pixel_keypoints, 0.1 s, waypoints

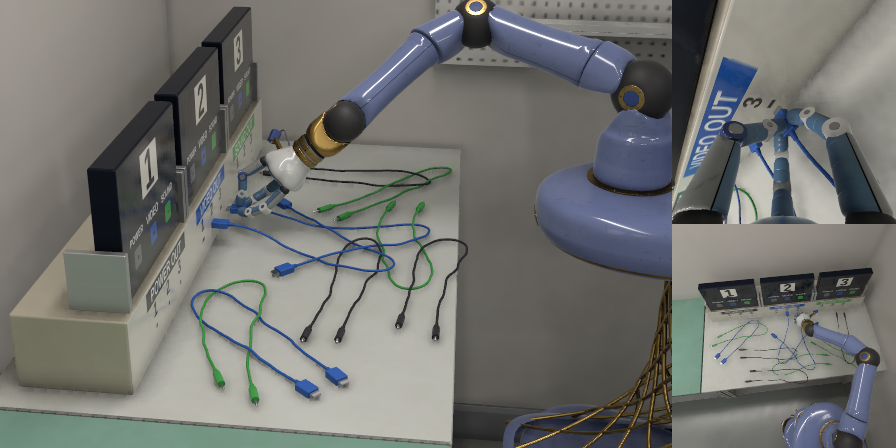R -175 -37 1963, -76 60 26, 65 69 32, 9, tips 0 -6 142, 16 3 146, -16 5 146. Base. Camera 1645, 1 -91 -42

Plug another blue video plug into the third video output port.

R450414501398463500404475499t500501500i482499492m518496492
